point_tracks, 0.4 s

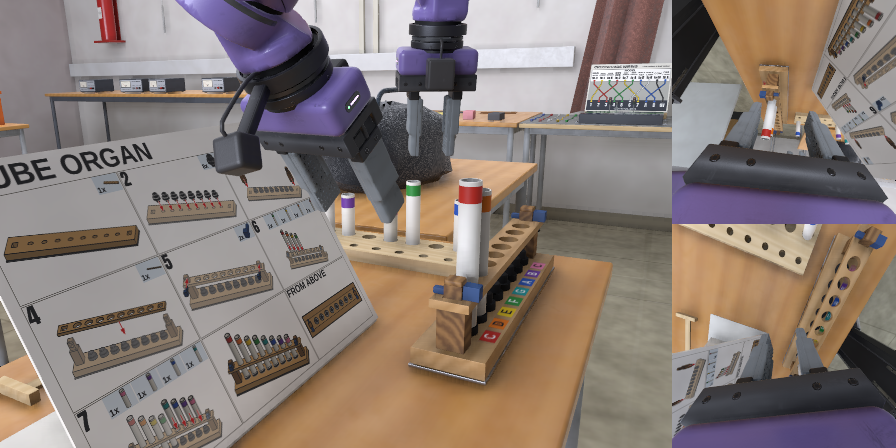R 125 -104 755, 1 92 38, 100 -1 0, 34. L 17 -24 510, 39 66 64, -77 -15 63, 62. Base. Camera 330, -2 -96 -27
0: (435.5, 49.2, 0.709)
1: (409.5, 144.0, 0.755)
2: (450.7, 143.7, 0.755)
10: (295.8, 86.4, 0.434)
11: (320.0, 191.0, 0.536)
12: (392.4, 202.1, 0.485)
base: (0.000, 0.000, 0.000)

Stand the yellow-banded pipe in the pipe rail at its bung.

0: (404.6, 57.1, 0.786)
1: (376.9, 140.8, 0.836)
2: (414.9, 139.2, 0.850)
10: (295.7, 86.4, 0.434)
11: (320.0, 191.0, 0.536)
12: (392.3, 202.0, 0.485)
